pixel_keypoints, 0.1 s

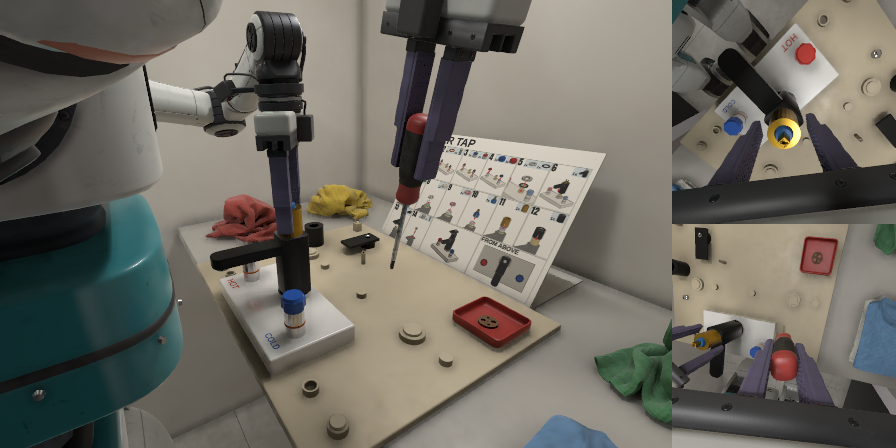R 87 -69 391, -9 85 52, 52 49 -70, 29. L -75 -10 571, 3 93 36, 7 -36 93, 62. Base. Camera 382, -2 -93 -36

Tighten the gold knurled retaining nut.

R604225500571400475583410526 L447377499453477499454503500 B500500500
